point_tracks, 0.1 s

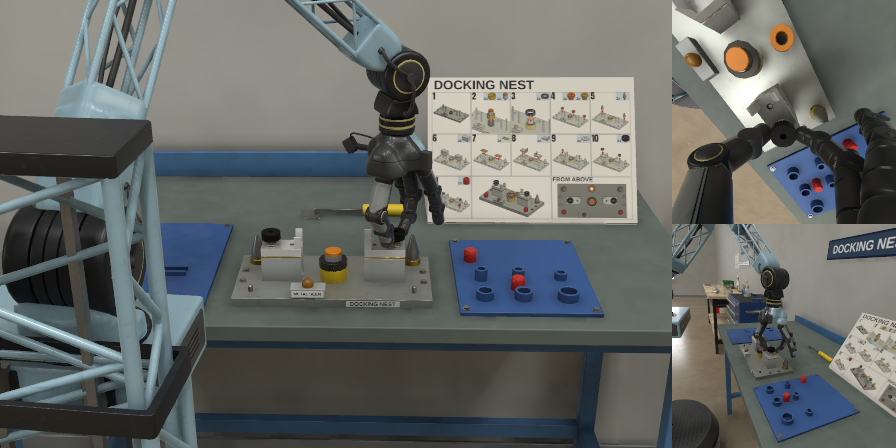R 103 8 1601, 1 91 40, 58 -34 74, 28, tips 0 -27 176, 30 96 176, 0 24 178, -30 95 177. Base. Camera 750, -1 -92 -40
0: (395.5, 162.1, 1.552)
1: (387.1, 232.4, 1.583)
2: (401.9, 223.0, 1.618)
3: (0.000, -0.027, 0.176)
4: (0.030, 0.096, 0.176)
5: (0.000, 0.024, 0.178)
6: (-0.030, 0.095, 0.177)
base: (0.000, 0.000, 0.000)

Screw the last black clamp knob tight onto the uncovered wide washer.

0: (396.1, 162.3, 1.552)
1: (387.2, 229.9, 1.593)
2: (403.1, 226.0, 1.607)
3: (0.000, -0.018, 0.173)
4: (0.030, 0.095, 0.176)
5: (0.000, 0.012, 0.174)
6: (-0.030, 0.094, 0.177)
